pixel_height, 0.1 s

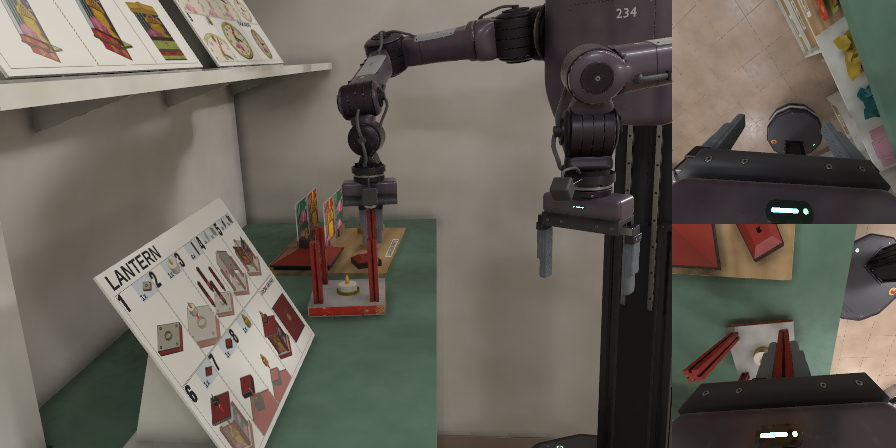R 52 359 1281, 0 100 -1, 100 0 -8, 18. L 335 319 860, 0 100 0, -68 0 73, 110. Base. Camera 479, -2 25 97, 100 7 0

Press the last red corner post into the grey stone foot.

R372239116500500500482 L584275160500500500500 B500500500
